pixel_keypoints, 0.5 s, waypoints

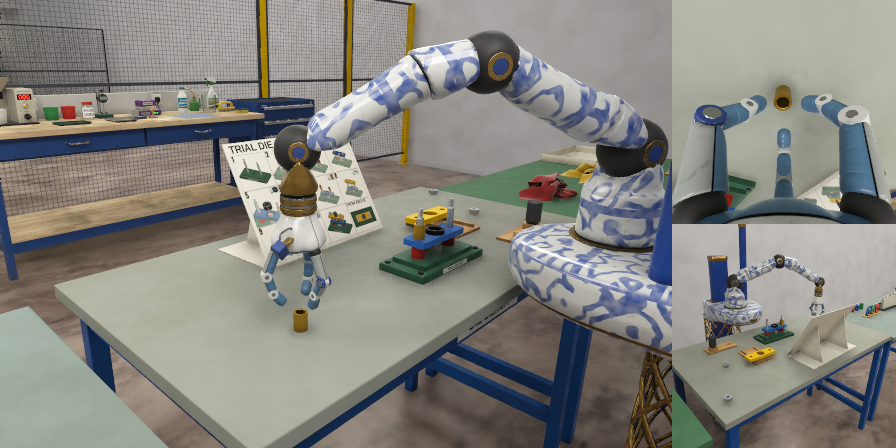R -62 122 875, -1 95 30, -72 -22 66, 46, tips 0 -31 147, 27 16 147, -27 16 147. Base. Camera 442, 1 -95 -30

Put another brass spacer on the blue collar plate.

R462534509476642508451623508t500500500i500500500m500500500 B500500500
